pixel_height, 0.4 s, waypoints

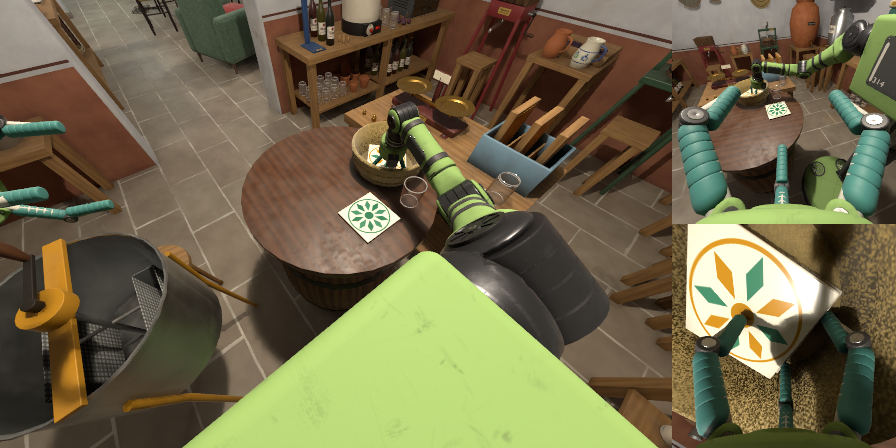R 178 563 611, 2 97 24, 78 13 -61, 90. L -305 193 197, 93 9 36, 36 -42 -83, 102. Camera 596, 0 83 55, 100 0 0

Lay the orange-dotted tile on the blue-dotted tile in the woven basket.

R386168032499499498499 L077174403500500500500
